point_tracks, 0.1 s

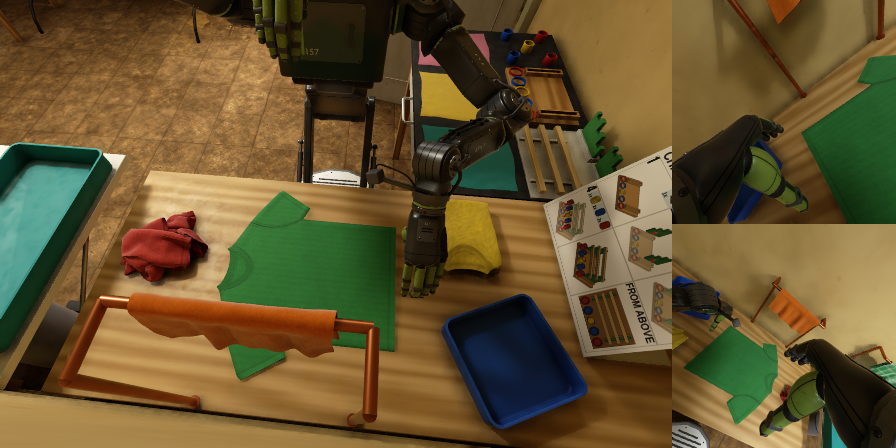R -62 -314 546, 0 52 86, -9 85 -51, 96, tips 15 -12 123, 21 105 124, 4 106 125, -13 106 122, -28 104 102. L 146 83 686, 0 52 86, 10 -85 51, 96, tips 15 12 123, 21 -105 124, 4 -106 125, -13 -106 122, -28 -104 102. Base. Camera 812, 0 -52 -86
0: (288.2, -61.3, 0.443)
1: (301.9, 11.4, 0.576)
2: (290.9, 51.3, 0.516)
3: (0.015, -0.012, 0.123)
4: (0.021, 0.105, 0.124)
5: (0.004, 0.106, 0.125)
6: (-0.013, 0.106, 0.122)
7: (-0.028, 0.104, 0.102)
10: (419.0, 235.4, 0.583)
11: (406.1, 238.9, 0.715)
12: (406.9, 291.0, 0.656)
13: (0.015, 0.012, 0.123)
14: (0.021, -0.105, 0.124)
15: (0.004, -0.106, 0.125)
16: (-0.013, -0.106, 0.122)
17: (-0.028, -0.104, 0.102)
base: (0.000, 0.000, 0.000)

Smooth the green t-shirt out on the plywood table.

0: (273.6, -36.2, 0.447)
1: (290.5, 30.9, 0.579)
2: (278.7, 71.2, 0.521)
3: (0.015, -0.007, 0.124)
4: (0.021, 0.099, 0.125)
5: (0.004, 0.101, 0.125)
6: (-0.013, 0.101, 0.122)
7: (-0.028, 0.100, 0.104)
10: (417.8, 237.3, 0.581)
11: (405.2, 241.3, 0.713)
12: (405.8, 291.8, 0.655)
13: (0.015, 0.007, 0.124)
14: (0.021, -0.099, 0.125)
15: (0.004, -0.101, 0.125)
16: (-0.013, -0.101, 0.122)
17: (-0.028, -0.100, 0.104)
